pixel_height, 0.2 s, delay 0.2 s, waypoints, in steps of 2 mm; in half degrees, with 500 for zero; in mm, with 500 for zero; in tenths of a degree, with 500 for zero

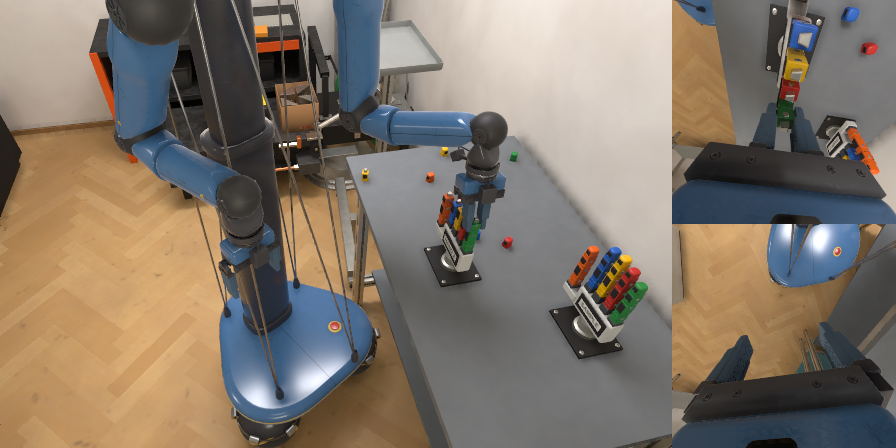R -162 781 605, 0 100 0, 73 0 68, 94. L 318 772 753, 4 98 -20, 98 0 21, 23. Base. Camera 1770, 1 72 70, 100 -1 0

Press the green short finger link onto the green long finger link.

R253276495 L472224496499500500477 B500500500
